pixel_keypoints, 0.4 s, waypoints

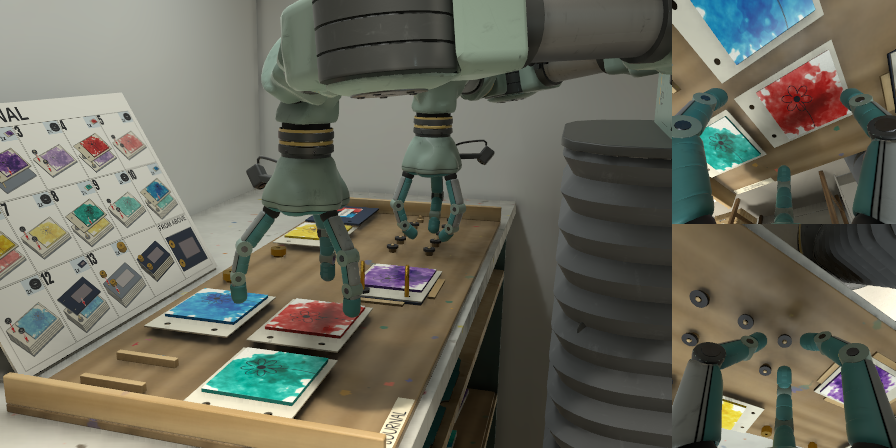R 149 8 1150, 0 97 23, -32 22 -92, 42, tips 0 -30 147, 25 14 147, -25 15 146. L -33 71 812, -1 98 22, 31 -20 93, 131, tips 0 73 147, 64 -36 147, -63 -37 147. Base. Camera 325, 0 -97 -23

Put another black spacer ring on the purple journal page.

R593421505596524507587540503t500500500i500500500m500500500 L469435500490568498445623503i501500500m500500500 B500500500
